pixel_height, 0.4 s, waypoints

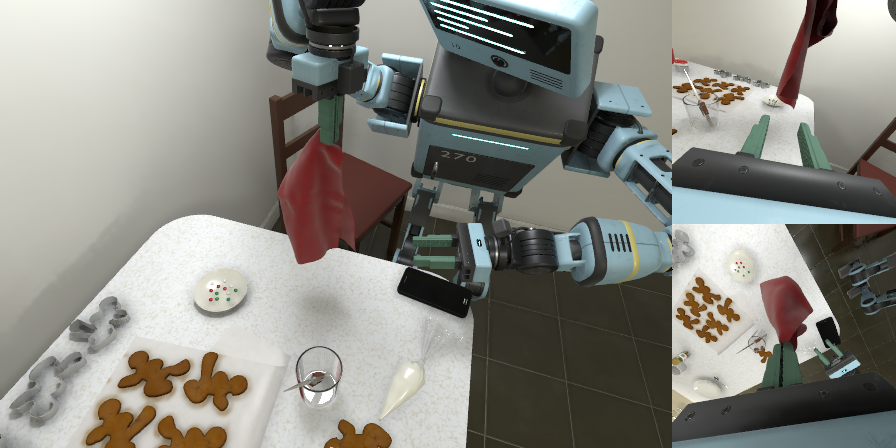R 1 319 517, -1 99 -10, 64 8 77, 2. L 180 550 485, -98 14 11, 11 1 99, 40. Camera 722, 2 70 71, 100 -4 0

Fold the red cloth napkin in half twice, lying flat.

R328135401500458504501 L407239186500501503500
